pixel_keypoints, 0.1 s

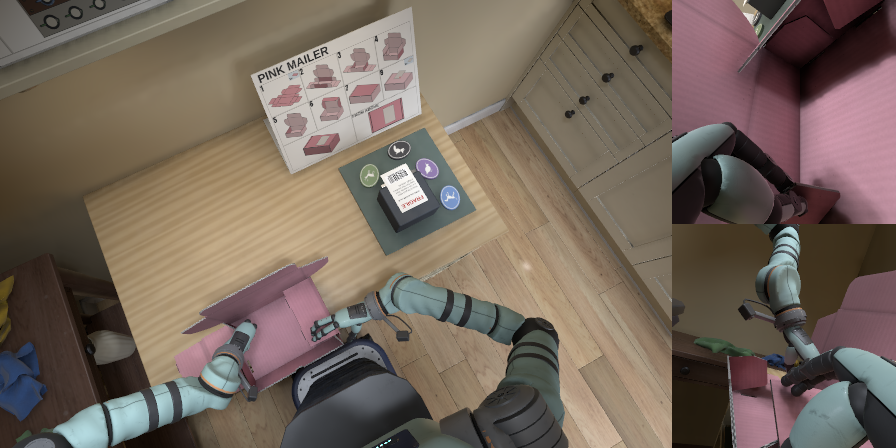R -7 261 945, -43 69 58, -88 -19 -43, 78, tips 13 -6 104, 18 84 106, 4 84 105. L -216 262 985, -20 17 96, -39 89 -24, 0, tips 12 -33 104, 14 -41 105, 5 -38 53. Base. Camera 1940, 0 -27 -96

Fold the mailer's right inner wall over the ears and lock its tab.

R522626505513674499479668501t500500500i500500500m499499501 L409667501408667501412655501t507463476i509535473m500500500
